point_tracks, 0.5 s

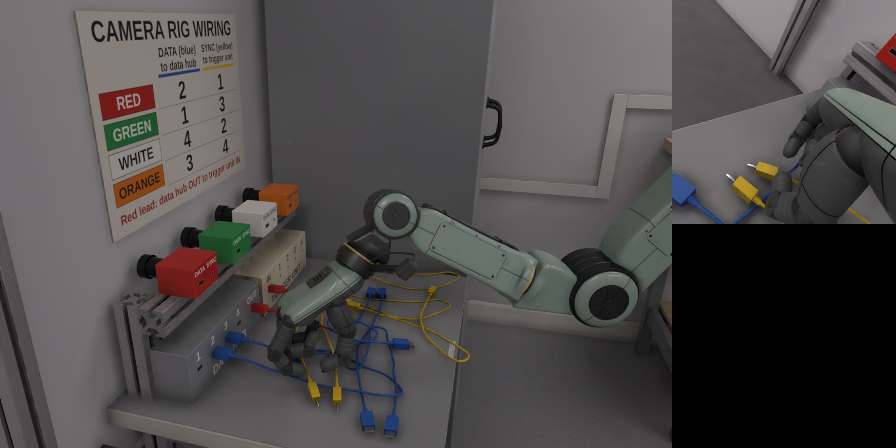R -35 219 772, 0 98 19, -97 5 -25, 9, tips 22 36 128, 23 77 131, 8 52 90, -13 48 80. Camera 512, 0 -93 -36
0: (310.8, 294.5, 0.749)
1: (321.2, 371.6, 0.776)
2: (301.6, 374.0, 0.769)
3: (0.022, 0.036, 0.128)
4: (0.023, 0.077, 0.131)
5: (0.008, 0.052, 0.090)
6: (-0.013, 0.048, 0.080)

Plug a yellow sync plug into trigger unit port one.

0: (309.5, 313.7, 0.756)
1: (319.9, 389.1, 0.784)
2: (300.4, 391.7, 0.777)
3: (0.022, 0.036, 0.129)
4: (0.024, 0.077, 0.131)
